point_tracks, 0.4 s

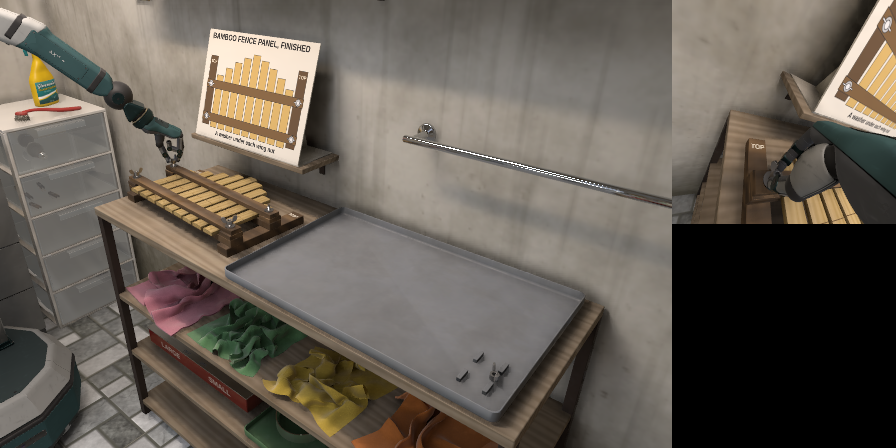R -489 -198 1597, -2 83 56, 98 -9 17, 3, tips 16 34 125, 16 59 125, 6 45 63. Base. Camera 650, 0 -89 -46
0: (165.7, 119.7, 1.529)
1: (168.1, 157.4, 1.595)
2: (175.9, 156.9, 1.599)
3: (0.016, 0.034, 0.125)
4: (0.016, 0.059, 0.125)
5: (0.006, 0.045, 0.063)
base: (0.000, 0.000, 0.000)

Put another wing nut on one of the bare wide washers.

0: (165.9, 121.7, 1.531)
1: (168.8, 159.2, 1.597)
2: (175.7, 158.8, 1.600)
3: (0.017, 0.044, 0.123)
4: (0.017, 0.052, 0.123)
